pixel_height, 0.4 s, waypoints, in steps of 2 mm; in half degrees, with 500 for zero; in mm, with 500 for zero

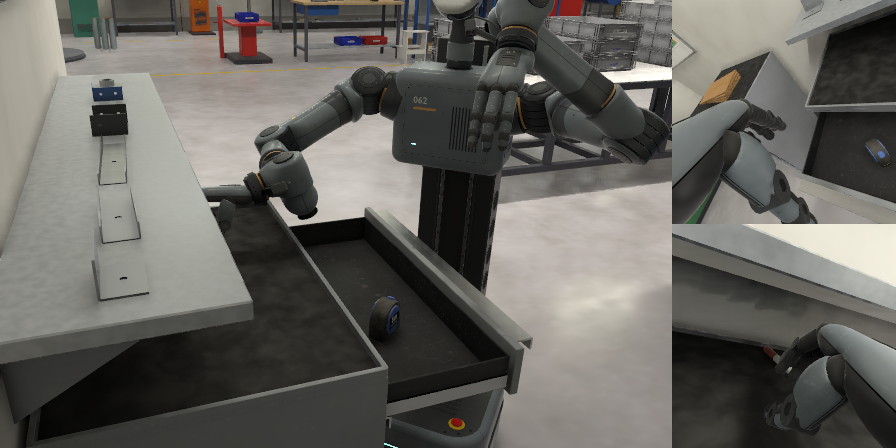R -259 480 1026, -44 80 -41, -89 -45 8, 38, tips 17 20 123, 26 74 124, 6 74 125, -13 40 67. L 256 254 970, 0 100 0, 42 0 91, 96, tips 17 13 122, 29 -106 123, 6 -107 125, -18 -107 121. Camera 1489, 1 40 92, 100 -2 0

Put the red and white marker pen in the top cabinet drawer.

R140232506473530495501t500500500i500500500m500500500r500500499 L488131617
